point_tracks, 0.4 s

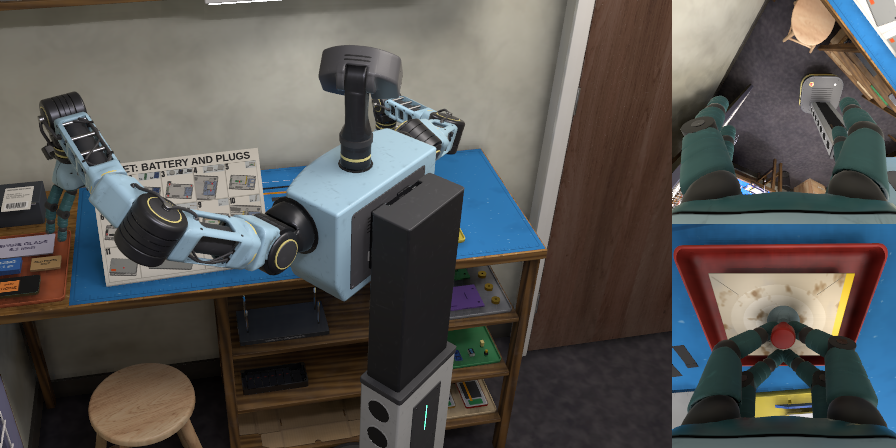R 142 -165 2496, 0 81 58, 100 -4 7, 5, tips 18 -11 130, 19 10 130, -19 4 131, -19 -6 131. L -481 -16 1614, 0 81 59, 64 -45 62, 112, tips 19 66 131, 19 -66 131, -19 -66 131, -19 66 131. Base. Camera 2227, 1 -81 -59
0: (384.6, 131.9, 2.426)
1: (378.9, 167.5, 2.495)
2: (387.1, 167.1, 2.496)
3: (0.018, -0.011, 0.130)
4: (0.019, 0.010, 0.130)
5: (-0.019, 0.004, 0.131)
6: (-0.019, -0.006, 0.131)
10: (73.0, 161.2, 1.544)
11: (111.8, 199.9, 1.655)
12: (54.9, 230.2, 1.573)
13: (0.019, 0.066, 0.131)
14: (0.019, -0.066, 0.131)
15: (-0.019, -0.066, 0.131)
16: (-0.019, 0.066, 0.131)
base: (0.000, 0.000, 0.000)

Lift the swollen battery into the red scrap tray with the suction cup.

0: (384.5, 134.2, 2.430)
1: (379.5, 169.6, 2.500)
2: (386.2, 169.4, 2.501)
3: (0.018, 0.011, 0.118)
4: (0.018, -0.025, 0.105)
5: (-0.019, -0.032, 0.102)
6: (-0.019, 0.030, 0.103)
10: (73.0, 161.3, 1.544)
11: (111.8, 199.9, 1.655)
12: (54.9, 230.3, 1.573)
